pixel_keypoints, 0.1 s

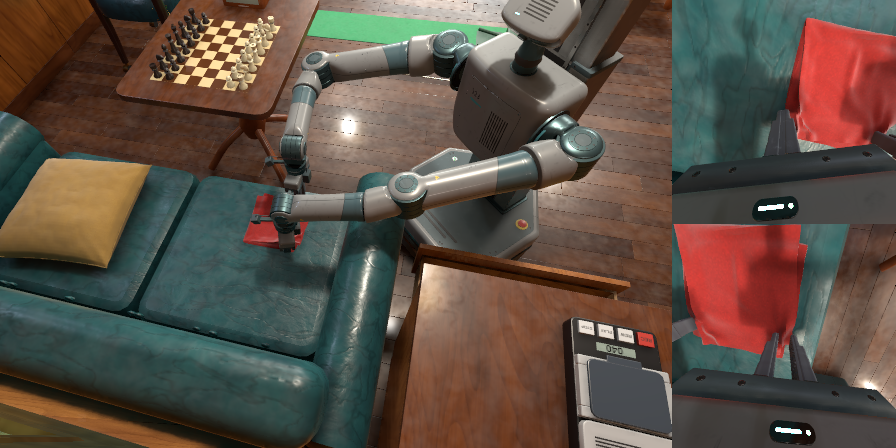R -125 -83 1353, 2 57 82, 24 -80 55, 21. L -165 83 1271, -8 48 87, -15 -87 47, 0. Camera 1604, -5 -49 -87

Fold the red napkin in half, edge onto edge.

R461433504463472503466459503 L449511502450530503451542500
